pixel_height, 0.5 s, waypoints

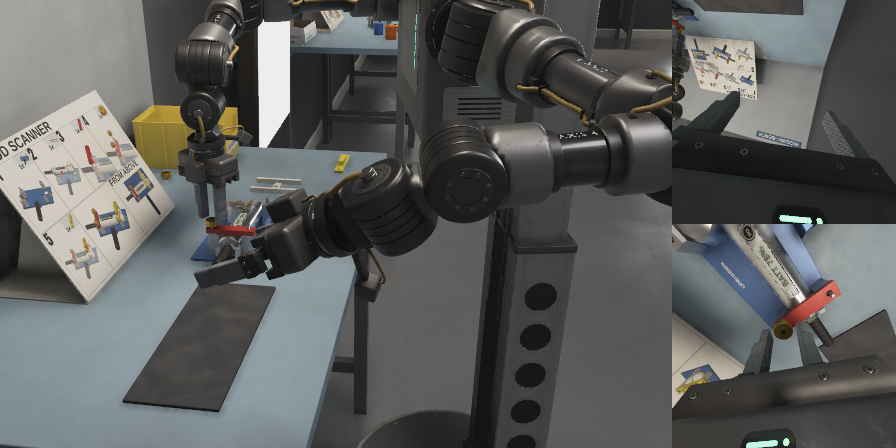R -239 557 1249, -1 100 0, 83 1 -56, 32. L -113 376 729, -79 46 41, -46 0 -89, 110. Base. Camera 647, 0 42 91, 100 1 0

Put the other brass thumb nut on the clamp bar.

R212182117501429499511 L238253271 B500500500
